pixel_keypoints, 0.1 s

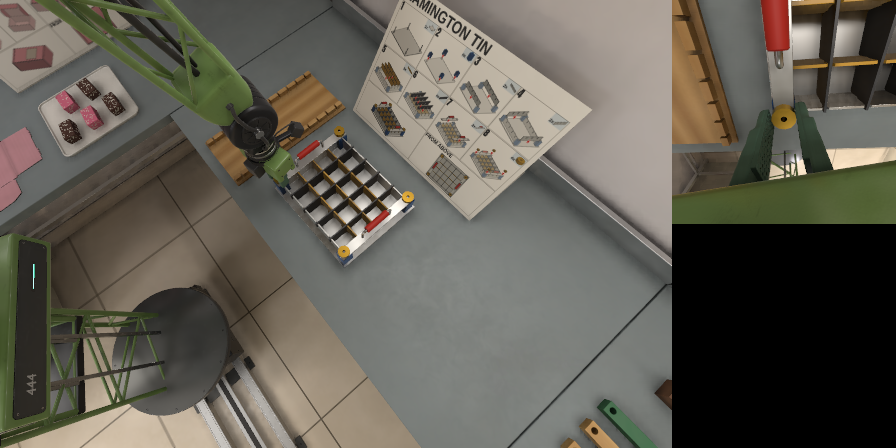R -134 -105 721, 7 31 95, 78 57 -25, 26. Base. Camera 1556, -7 -31 -95

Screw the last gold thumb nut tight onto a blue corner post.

R428393498434423500452443496 B500500500
